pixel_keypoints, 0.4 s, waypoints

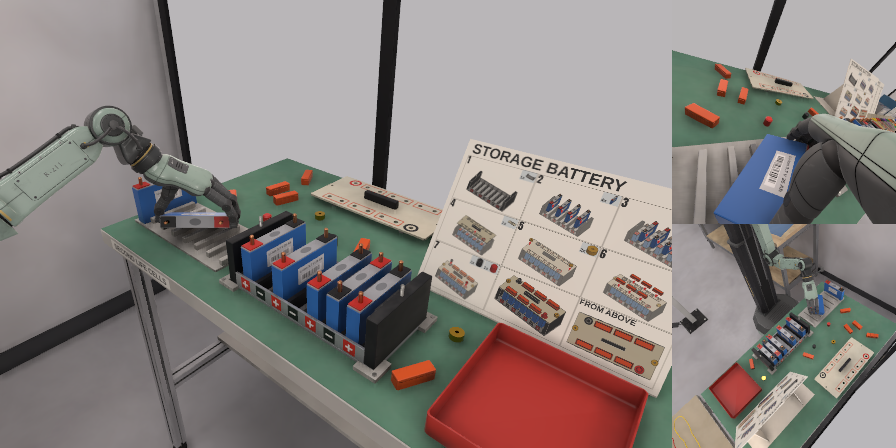R -303 -15 1007, -1 80 60, 99 -6 9, 115, tips 21 -27 140, 28 135 144, 5 135 147, -16 135 140. Base. Camera 1414, 2 -87 -49

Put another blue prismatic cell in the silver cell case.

R356397533332478502394474504t497512504i499482505m501485502r501494502
